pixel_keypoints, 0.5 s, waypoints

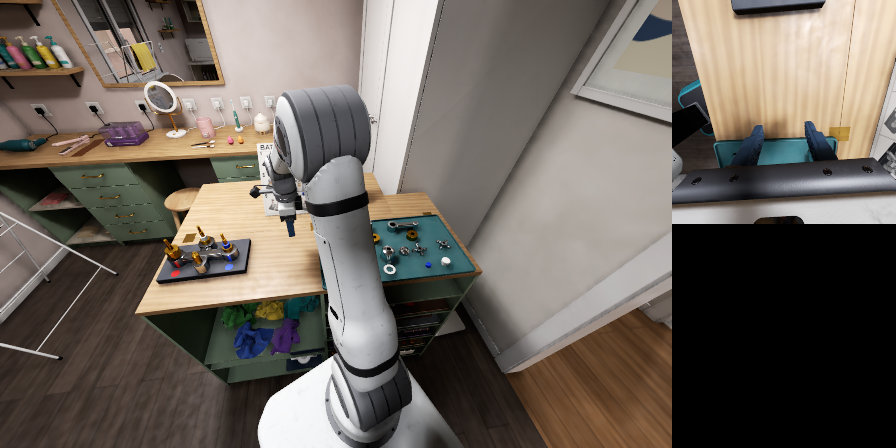R -150 9 768, 0 74 67, -18 -66 73, 53. Base. Head -31 43. Camera 657, 0 -74 -68

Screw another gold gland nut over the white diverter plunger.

R504461555511511560496495539 B500500500 E501500
